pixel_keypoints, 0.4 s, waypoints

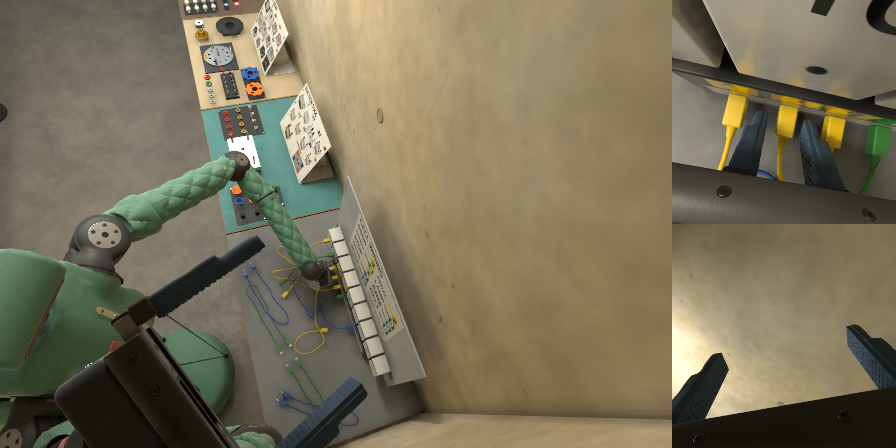R -27 69 247, 76 -54 36, 56 82 5, 110. L -16 240 1644, 39 28 88, 30 86 -40, 31. Base. Camera 2463, 10 -45 -89

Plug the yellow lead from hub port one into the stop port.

R287853499 L472554441484579436486562439
